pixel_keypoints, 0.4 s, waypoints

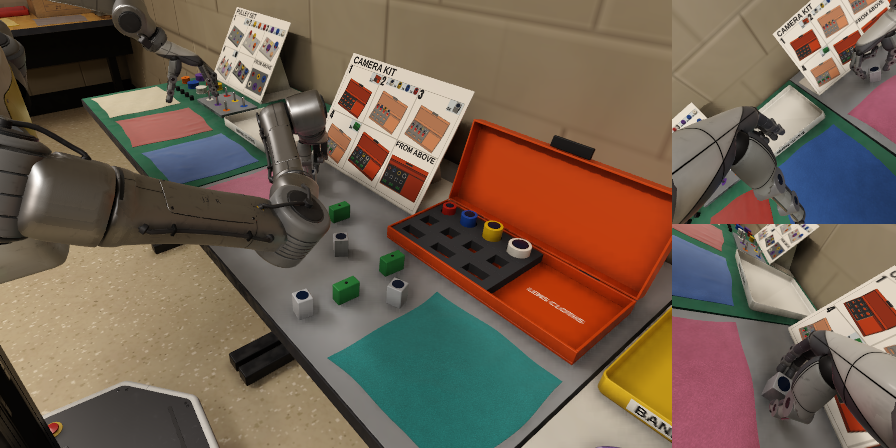R -65 -130 1174, 0 83 56, 11 -56 82, 40, tips 14 22 134, 26 78 136, 7 78 136, -11 44 71. L -388 -348 1247, 0 83 56, -85 29 -44, 104, tips 9 10 133, 25 -112 135, 6 -113 135, -11 -113 131. Base. Camera 585, 0 -83 -56

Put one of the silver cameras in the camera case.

R472356500472429505475417495t501507500i500491500m500491500r500500499 L348238500334313500379301500 B500500500
